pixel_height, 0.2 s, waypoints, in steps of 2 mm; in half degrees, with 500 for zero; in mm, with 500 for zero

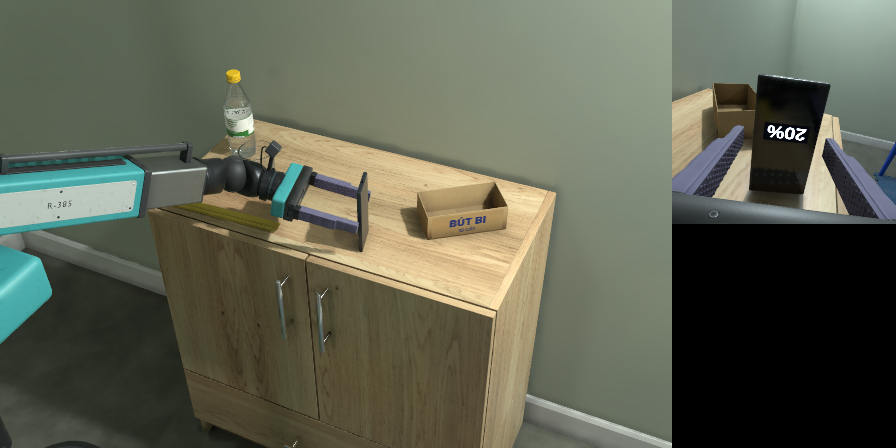R -1 1064 1358, 95 20 -26, -26 0 -96, 93. Camera 1943, -3 63 78, 100 4 0

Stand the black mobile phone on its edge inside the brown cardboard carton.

R356209440503515509500
